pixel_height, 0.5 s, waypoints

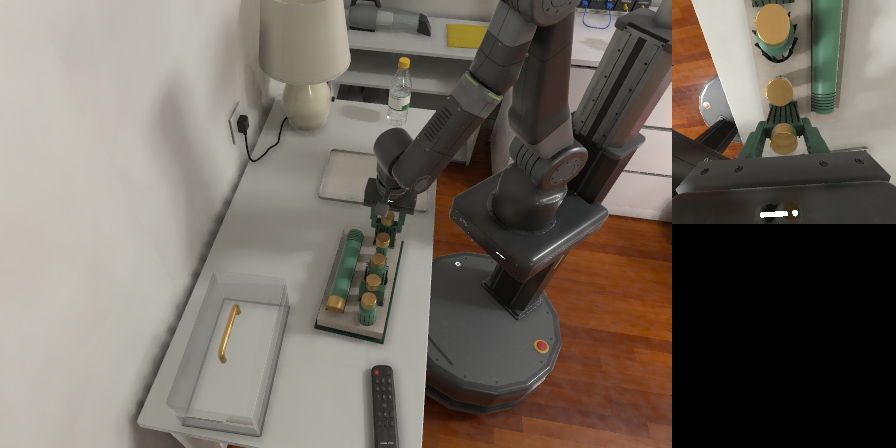R 123 839 691, 0 100 0, -97 0 25, 49. Base. Camera 945, 0 77 64, 100 -1 0

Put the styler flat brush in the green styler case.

R386226094500500500490 B500500500
